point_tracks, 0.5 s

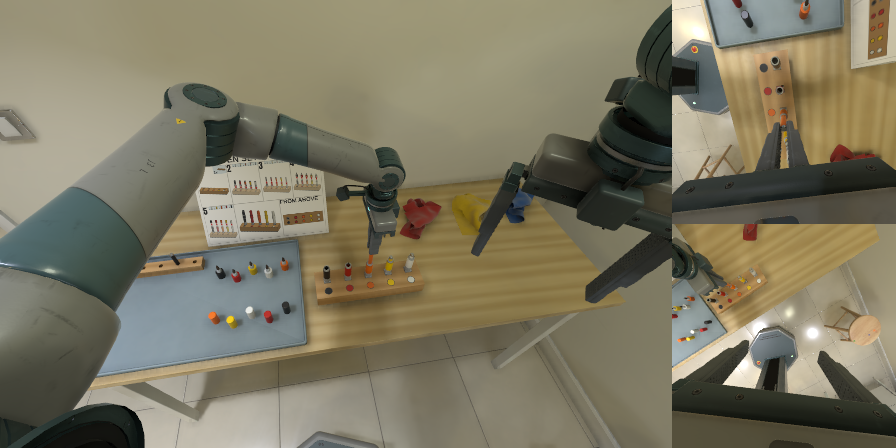R 260 55 385, 0 67 74, 86 38 -34, 128. L 99 62 786, 0 66 75, -15 -74 66, 11. Base. Camera 812, 0 -67 -75
0: (592.6, 198.0, 0.296)
1: (475.3, 242.3, 0.410)
2: (599.0, 291.1, 0.359)
10: (376.6, 215.5, 0.696)
11: (370.5, 241.7, 0.796)
12: (373.2, 250.8, 0.776)
base: (0.000, 0.000, 0.000)

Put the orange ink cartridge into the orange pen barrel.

0: (592.2, 198.0, 0.296)
1: (475.1, 242.3, 0.410)
2: (598.9, 291.0, 0.359)
10: (374.4, 230.0, 0.735)
11: (369.4, 254.8, 0.831)
12: (371.1, 260.6, 0.818)
